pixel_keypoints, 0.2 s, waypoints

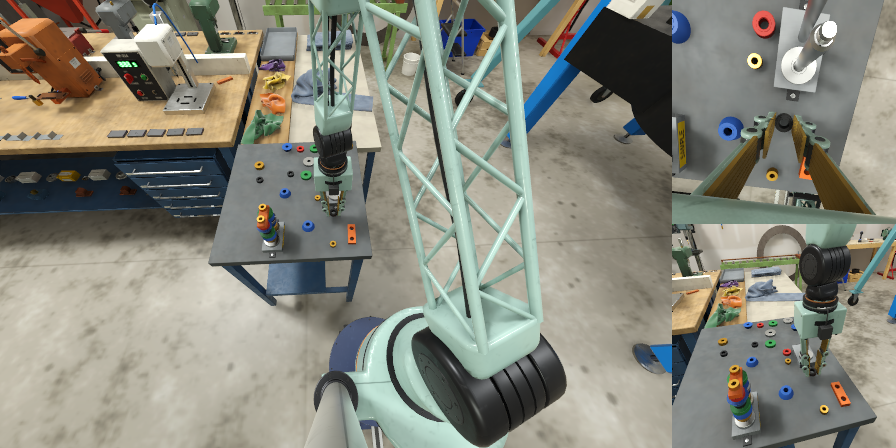R -10 -57 891, 0 51 86, 100 -4 3, 31. Camera 793, 0 -51 -86

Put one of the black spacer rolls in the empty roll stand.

R496417405491452416502451416
